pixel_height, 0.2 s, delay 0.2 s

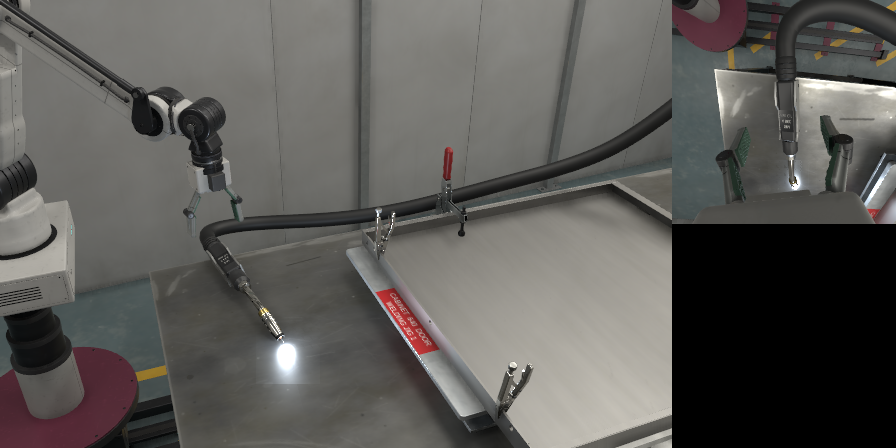R -277 713 1214, 0 100 0, 82 0 57, 98. Base. Camera 840, -1 51 86, 100 1 0

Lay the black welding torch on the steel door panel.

R215228117500510500499
